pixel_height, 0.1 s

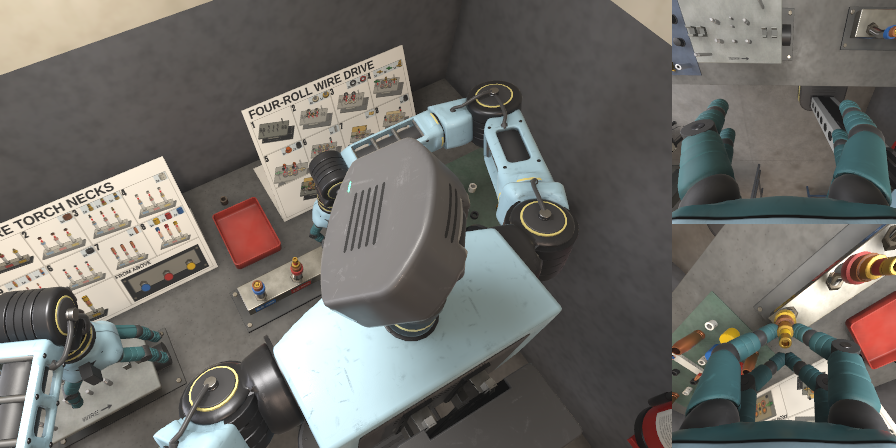R -21 934 512, 1 100 0, -99 1 14, 10, tips 19 -12 130, 19 15 131, -19 6 130, -19 -4 131. L -346 746 187, 0 100 0, 87 0 49, 112, tips 19 66 131, 19 -66 131, -19 -66 131, -19 66 131. Base. Camera 1079, -2 86 50, 100 2 0

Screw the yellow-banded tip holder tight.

R337236145500534501490t500519491i500469482m500472481r500529480 L115367333500500500500 B500500500
